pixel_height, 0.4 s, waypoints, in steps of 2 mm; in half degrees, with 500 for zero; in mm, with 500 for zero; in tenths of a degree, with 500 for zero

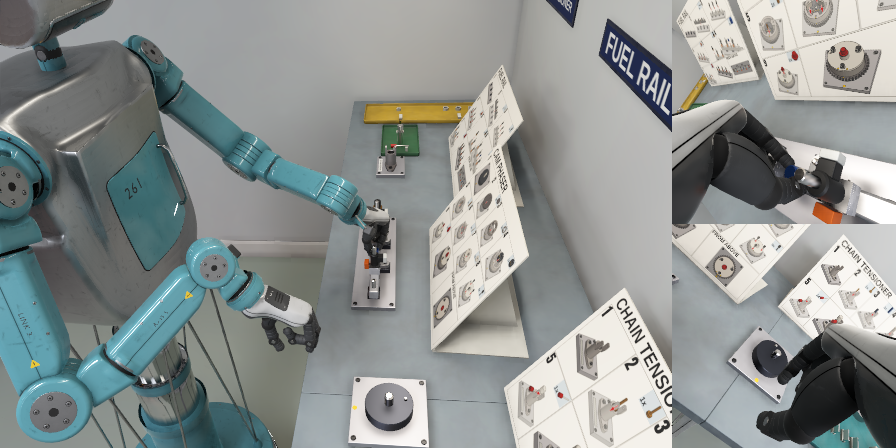R -110 682 596, 0 100 0, 99 0 -12, 22, tips 15 21 124, 15 73 125, 6 43 74. L 50 767 958, 0 100 0, -67 0 -74, 5, tips 15 -32 125, 15 -60 125, 6 -44 74. Base. Camera 1704, -3 58 81, 100 6 0

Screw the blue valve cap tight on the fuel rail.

R293344511500500500501t500500500i500500500m500500500 L375248468499565500495t502482494i502513495m500500497
